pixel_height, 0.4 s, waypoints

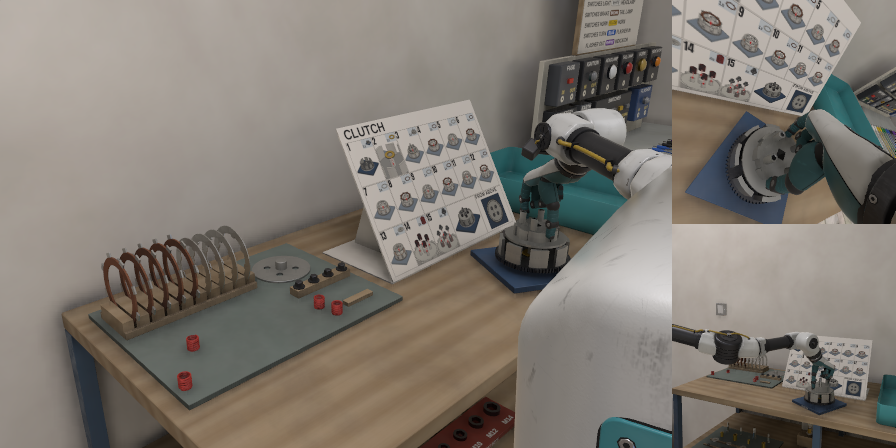R 372 419 1045, -1 100 0, -25 0 97, 47, tips 13 3 124, 13 85 125, 6 45 63, -10 43 56, -22 42 51. Base. Camera 512, 0 37 93, 100 1 0

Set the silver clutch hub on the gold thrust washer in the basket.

R534227084501500500485t503543493i506460490m500500500r500500500l500500500 B500500500
